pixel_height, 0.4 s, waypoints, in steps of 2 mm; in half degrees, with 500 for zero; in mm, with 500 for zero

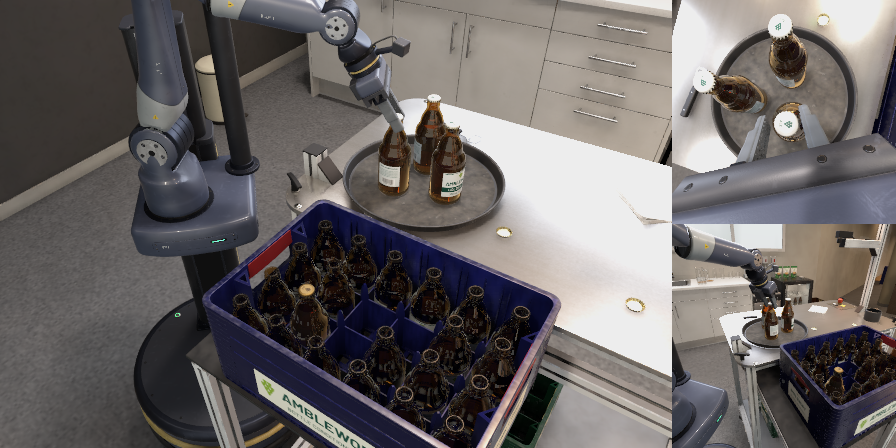R 105 532 957, 49 87 -6, -12 0 -99, 39. Camera 1683, -2 64 77, 100 3 0

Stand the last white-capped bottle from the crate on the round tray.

R395115579500500500507
